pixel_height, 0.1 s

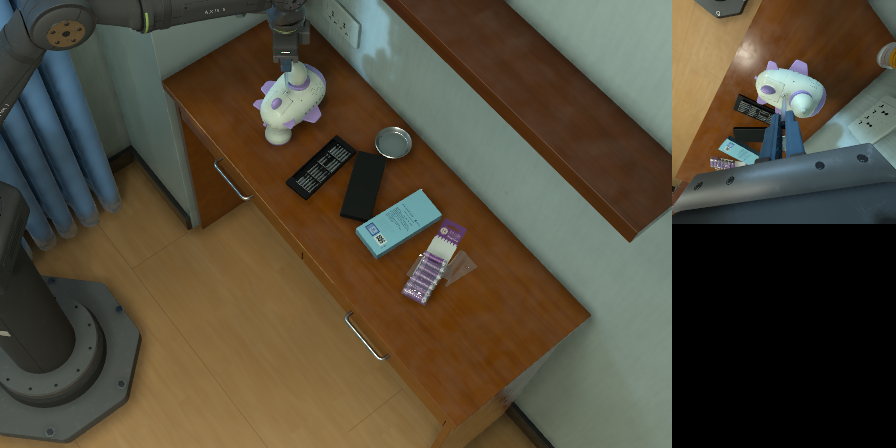R -35 1474 1092, 0 100 0, -1 0 100, 7. Camera 1701, 4 89 45, 100 -4 0

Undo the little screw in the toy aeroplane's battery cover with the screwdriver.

R285060230500523500493
